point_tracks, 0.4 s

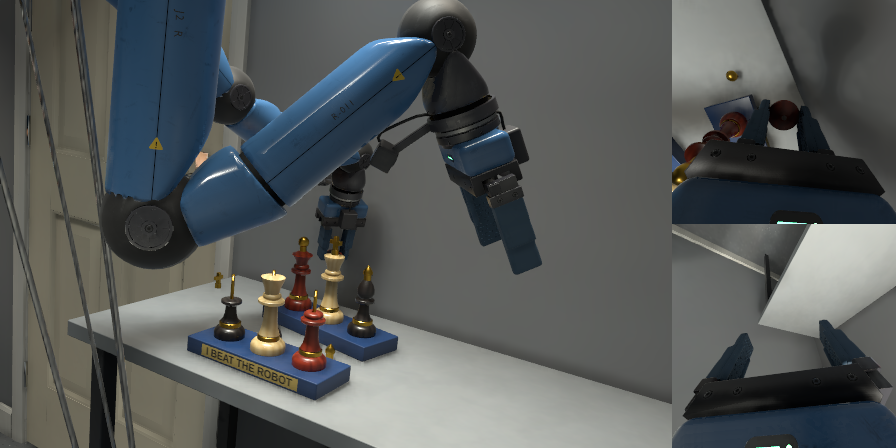R 177 21 708, 36 90 25, -10 -23 97, 94. L -7 61 1449, -19 89 41, 92 2 39, 40. Base. Camera 467, 10 -98 -19
0: (469.2, 135.8, 0.678)
1: (525.1, 258.7, 0.653)
2: (488.0, 229.7, 0.764)
10: (343.0, 200.4, 1.401)
11: (344.7, 251.6, 1.461)
12: (318.9, 251.4, 1.438)
base: (0.000, 0.000, 0.000)

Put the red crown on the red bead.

0: (468.9, 135.4, 0.678)
1: (524.9, 258.3, 0.653)
2: (487.8, 229.4, 0.763)
10: (344.0, 186.5, 1.389)
11: (343.8, 238.7, 1.448)
12: (322.0, 238.3, 1.429)
